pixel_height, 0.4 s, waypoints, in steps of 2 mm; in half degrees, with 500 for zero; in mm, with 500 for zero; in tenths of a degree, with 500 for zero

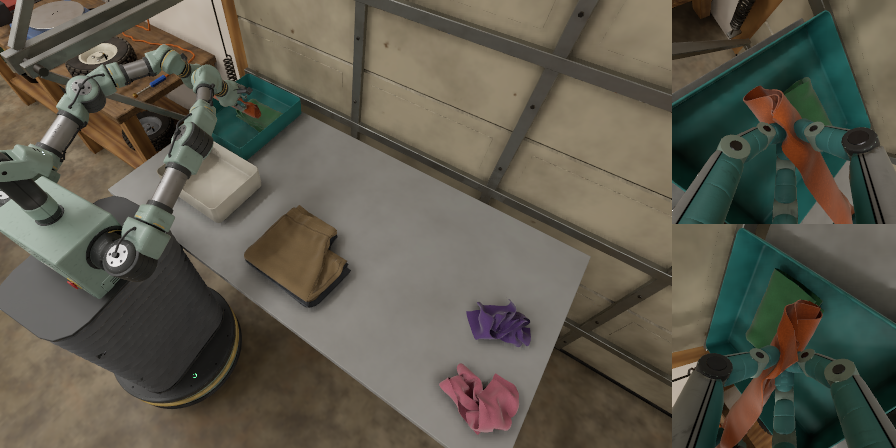R -365 950 1207, 26 81 53, -51 58 -63, 1, tips 0 -13 146, 3 4 144, -7 4 144. L -503 950 1306, 35 81 47, 48 -58 66, 2, tips 0 18 146, 5 -1 147, -4 0 147. Base. Camera 1959, 0 83 56, 100 0 0

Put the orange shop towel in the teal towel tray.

R245115474500500500499t500507497i495495496m506496496 L215098473501501500503t500493497i487506492m514506492 B500500500
